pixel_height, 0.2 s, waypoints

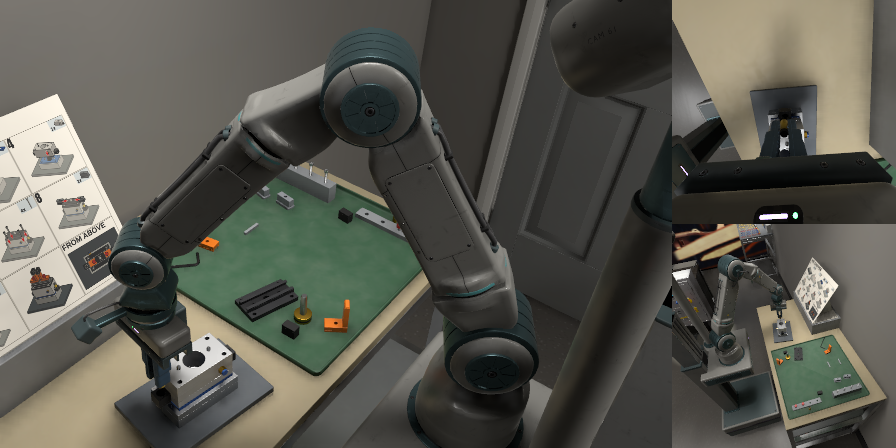R -185 807 662, 0 100 0, -72 0 70, 10. Base. Camera 922, 5 62 79, 100 -8 0

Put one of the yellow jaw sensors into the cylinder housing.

R158376107500501500490 B500500500
